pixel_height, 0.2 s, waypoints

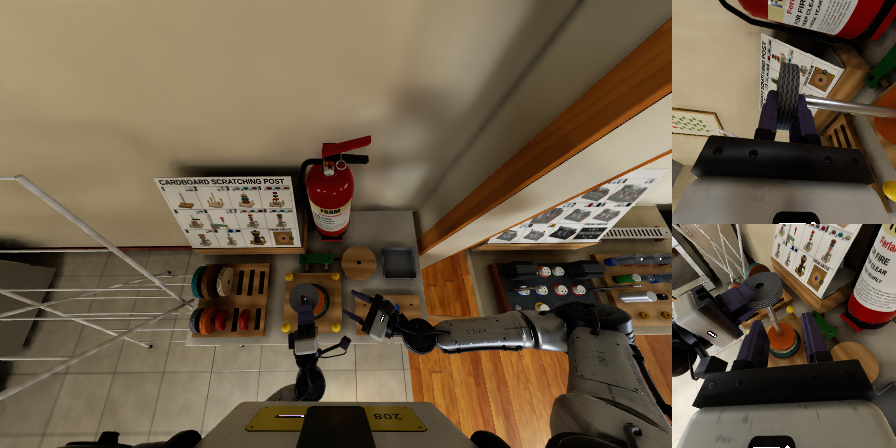R 43 630 17, -86 28 43, 44 0 90, 42. L -84 662 5, -12 0 99, 0 100 0, 18. Base. Head 0 69. Camera 912, 0 93 36, 100 0 0

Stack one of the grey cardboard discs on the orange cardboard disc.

R351303282500500500500 L305308240500500500495 B500500500 E501500
